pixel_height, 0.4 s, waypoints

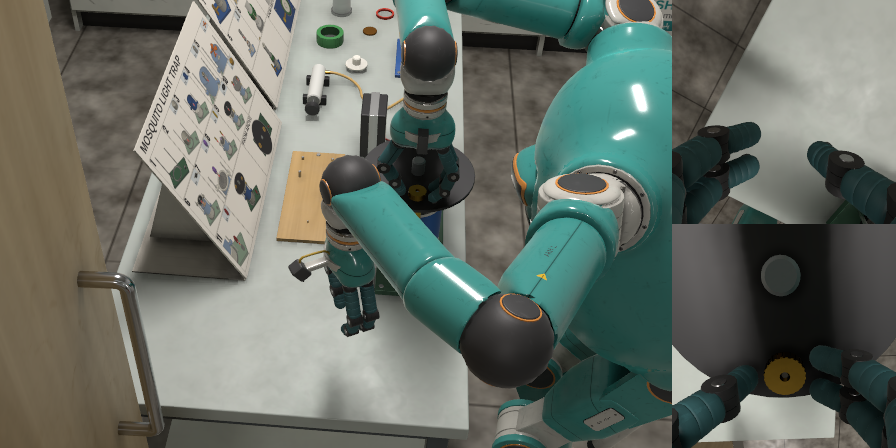R 128 922 1035, 0 100 0, 100 0 -8, 32, tips 0 -25 145, 12 24 147, -12 24 147. L 24 989 851, 0 100 0, -40 0 92, 30, tips 0 24 145, 12 -23 146, -12 -23 146. Base. Camera 1140, 1 69 72, 100 -1 0

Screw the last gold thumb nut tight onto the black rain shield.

R417188217500389500499t500501500i500499500m500500500 L346311151500500500501t500500500i500500500m500500500 B500500500
